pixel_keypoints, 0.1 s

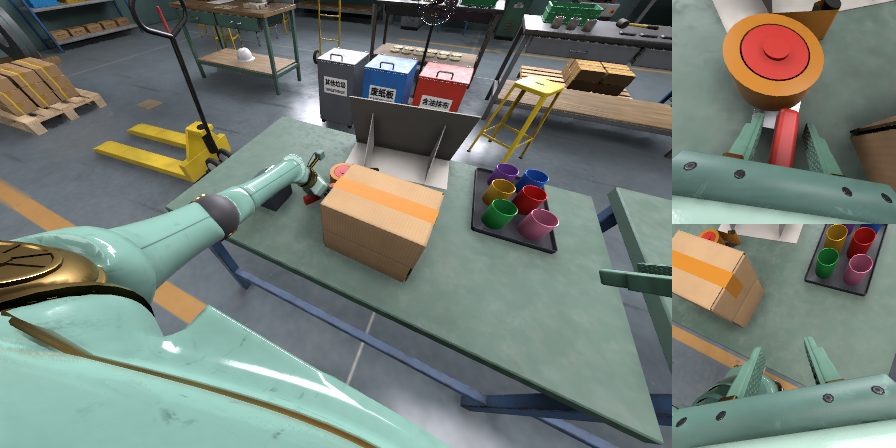R 395 68 297, -9 6 99, 99 -12 10, 50. L -18 -125 832, 56 17 81, 56 65 -52, 50. Base. Head 26 52. Camera 1359, 0 -62 -79

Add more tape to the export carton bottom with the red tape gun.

R918613499 L473432496500456496489440496 B500500500
